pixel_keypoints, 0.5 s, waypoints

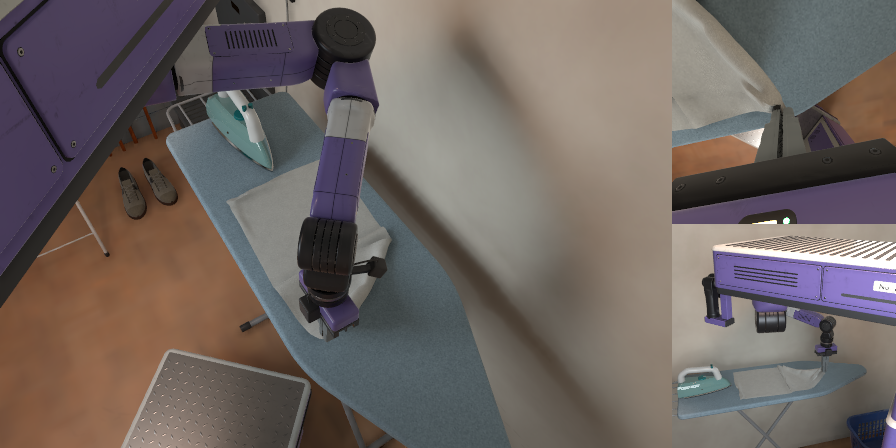R -13 190 894, -1 61 79, 52 68 -52, 2. Camera 1814, -1 -61 -79

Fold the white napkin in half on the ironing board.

R498654524496692520501703524
